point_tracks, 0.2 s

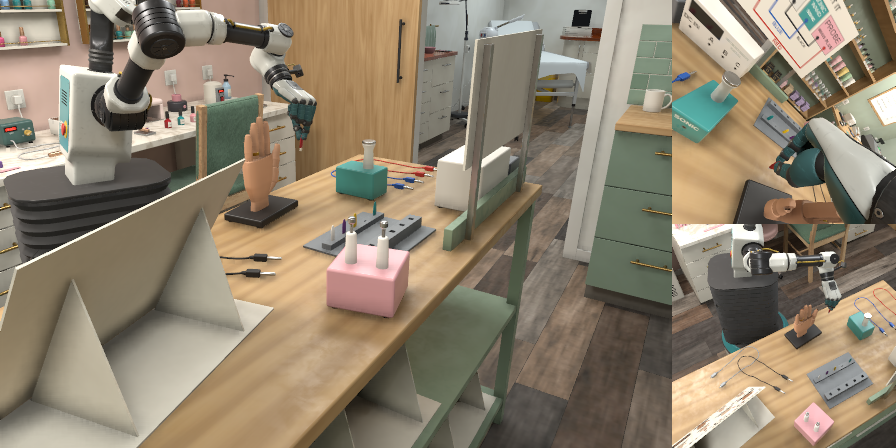R -85 -224 1412, -1 99 16, 80 10 -59, 0, tips 15 39 125, 17 52 126, 6 46 63, -10 43 56, -22 42 51. Base. Camera 503, 1 -93 -38
0: (301.2, 85.2, 1.392)
1: (298.3, 134.0, 1.417)
2: (304.3, 134.1, 1.406)
3: (0.015, 0.039, 0.125)
4: (0.017, 0.052, 0.126)
5: (0.006, 0.046, 0.063)
6: (-0.010, 0.043, 0.056)
7: (-0.022, 0.042, 0.051)
base: (0.000, 0.000, 0.000)

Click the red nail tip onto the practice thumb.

0: (298.1, 81.5, 1.391)
1: (294.9, 130.5, 1.415)
2: (301.0, 130.5, 1.403)
3: (0.021, 0.064, 0.114)
4: (0.022, 0.027, 0.115)
5: (0.006, 0.046, 0.062)
7: (-0.021, 0.042, 0.051)
